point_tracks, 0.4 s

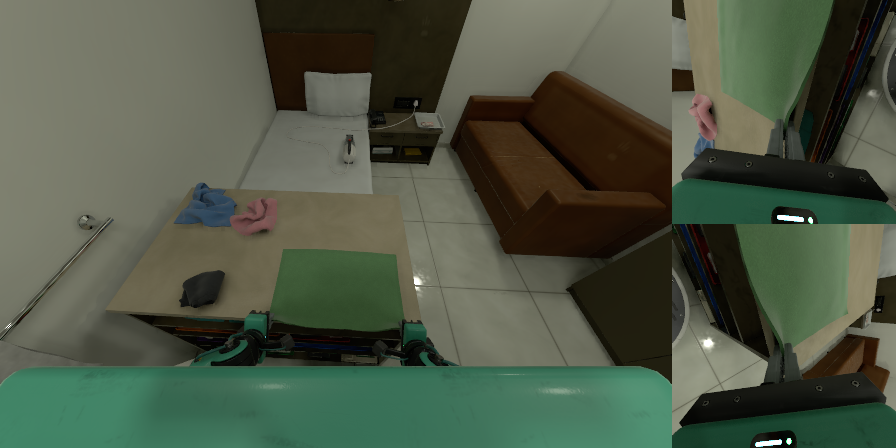R 191 294 641, 4 -3 100, 4 -100 -3, 3. L -194 277 655, 4 -3 100, -4 100 3, 4. Base. Head 0 50. Camera 1505, 0 -64 -77
0: (415.0, 351.2, 0.521)
1: (401.6, 329.8, 0.642)
2: (402.0, 321.9, 0.641)
10: (252.0, 340.4, 0.536)
11: (268.6, 321.7, 0.656)
12: (268.9, 313.7, 0.655)
base: (0.000, 0.000, 0.000)
head: (0.000, 0.872)

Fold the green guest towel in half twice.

0: (417.9, 323.3, 0.508)
1: (403.6, 316.7, 0.624)
2: (403.5, 309.1, 0.628)
10: (250.5, 313.2, 0.521)
11: (266.6, 309.9, 0.636)
12: (267.6, 300.4, 0.642)
